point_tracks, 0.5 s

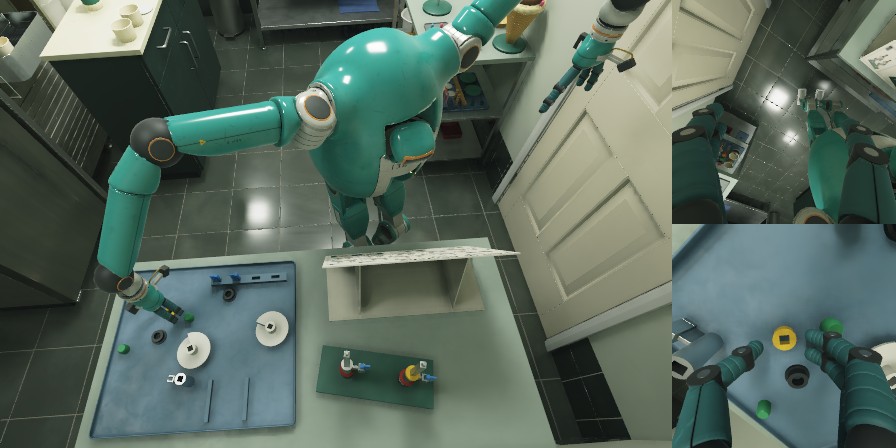R -456 229 930, 4 51 86, 89 38 -26, 46, tips 0 -32 146, 12 31 147, -12 31 146. L 556 -313 842, 3 52 86, -83 49 -26, 126, tips 0 75 145, 12 -74 147, -12 -74 147. Base. Camera 939, -3 -51 -86
0: (141.4, 293.4, 0.827)
1: (155.3, 303.1, 0.939)
2: (173.9, 314.1, 0.922)
3: (0.000, -0.032, 0.146)
4: (0.012, 0.031, 0.147)
5: (-0.012, 0.031, 0.146)
10: (595.1, 46.5, 0.739)
11: (544.6, 105.6, 0.823)
12: (584.5, 82.1, 0.861)
13: (0.000, 0.075, 0.145)
14: (0.012, -0.074, 0.147)
15: (-0.012, -0.074, 0.147)
base: (0.000, 0.000, 0.000)

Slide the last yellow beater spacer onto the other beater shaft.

0: (143.6, 294.5, 0.836)
1: (157.0, 304.0, 0.948)
2: (175.5, 314.9, 0.931)
